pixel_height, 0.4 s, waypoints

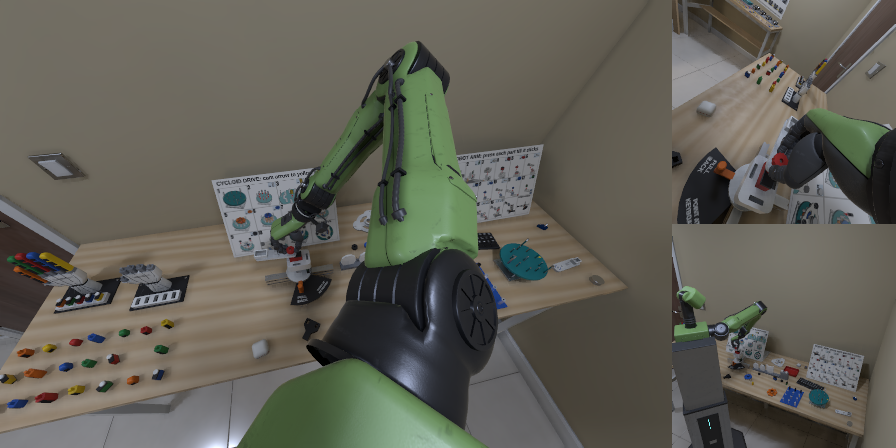R -138 566 378, 3 100 0, -99 3 -14, 18, tips 21 30 124, 21 64 126, 6 61 124, -10 43 56. Base. Head -58 50. Camera 757, 0 77 64, 100 0 0

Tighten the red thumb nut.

R289248191500500500514t497494500i501506500m500510501r500498505 B500500500
